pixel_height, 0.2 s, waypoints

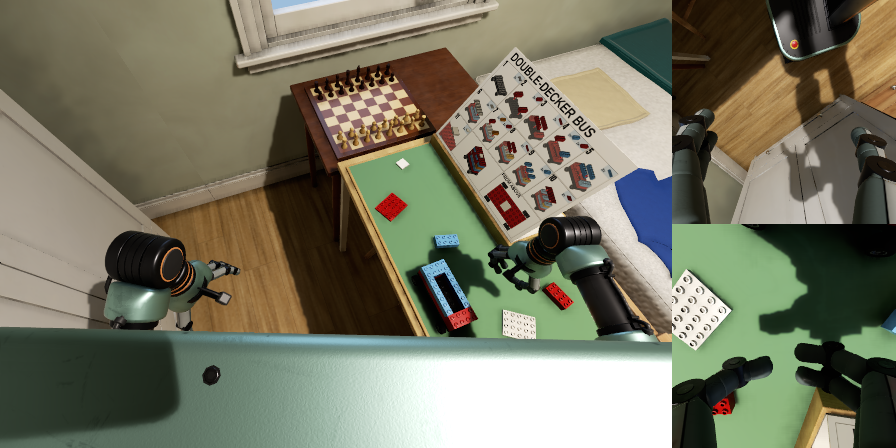R 425 741 238, 0 100 0, -57 0 82, 18, tips 0 -18 129, 12 17 130, -12 17 130. L -253 619 144, 0 100 0, -38 0 -92, 126, tips 0 75 145, 12 -74 147, -12 -74 147. Base. Camera 816, 0 89 46, 100 0 0

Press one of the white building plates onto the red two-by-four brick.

R504275075501499500501t500499499i500500500m500501500 L210301197500500501500 B420496460
